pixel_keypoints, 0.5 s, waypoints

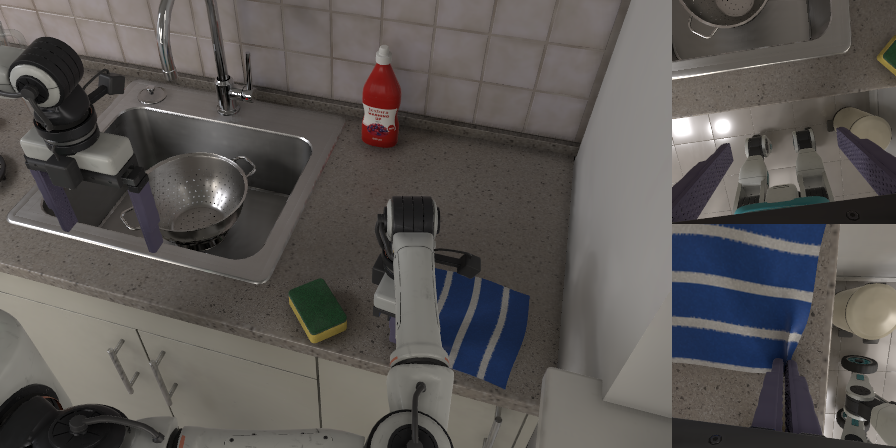R 100 172 988, 1 69 73, -41 67 -62, 4. L -318 9 884, 1 69 73, 95 21 -21, 128. Camera 1760, -1 -69 -73

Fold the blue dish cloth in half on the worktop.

R567593502563655501559670504 L250413500
